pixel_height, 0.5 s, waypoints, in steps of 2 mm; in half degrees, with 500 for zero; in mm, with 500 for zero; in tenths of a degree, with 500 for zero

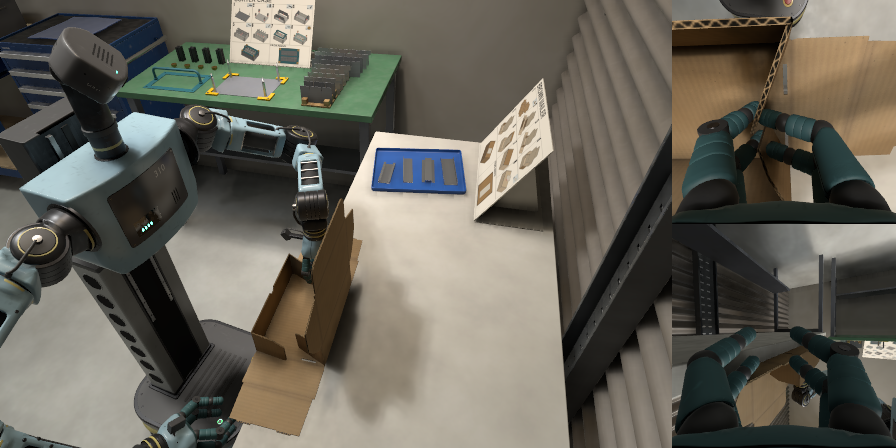R -300 922 427, 63 40 67, -73 0 68, 35, tips 18 -37 131, 19 14 131, -19 14 131, -19 -37 131. L -89 854 762, 0 100 -1, 30 1 95, 0, tips 18 -17 116, 19 -30 134, -19 -26 134, -19 -11 113. Base. Camera 1687, -4 67 74, 100 6 0

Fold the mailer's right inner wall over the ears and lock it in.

R222390421491488496501t500500500i500500500m500500500r500499500 L319271413504500499500t501490490i500523495m500520495r500491492 B499500500
